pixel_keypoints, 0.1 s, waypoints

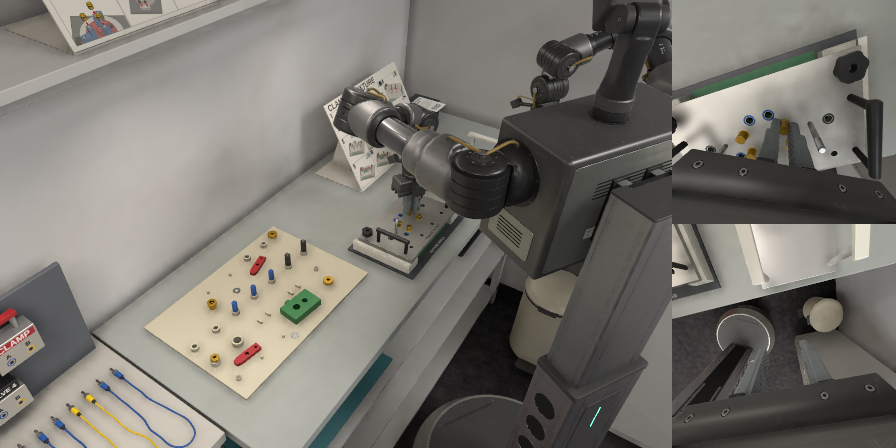R 564 -199 1577, 0 78 63, 57 -52 64, 44. L 215 -43 1596, 0 77 63, 91 -27 33, 13. Base. Camera 1043, 0 -78 -63

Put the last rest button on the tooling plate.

R703340500690403500697389500 L576429503578476503566482502 B500500501
